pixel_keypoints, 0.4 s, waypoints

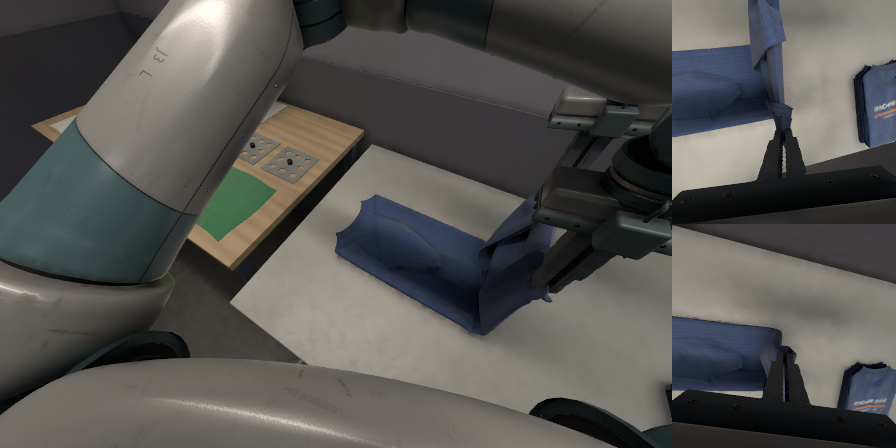R 427 -73 432, 16 66 73, 82 32 -47, 4. L 305 80 322, 16 66 73, 82 32 -47, 6. Base. Camera 566, 0 -59 -81

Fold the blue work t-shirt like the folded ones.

R765352498715442495728446501 L775502494722588499703579492 B501502501
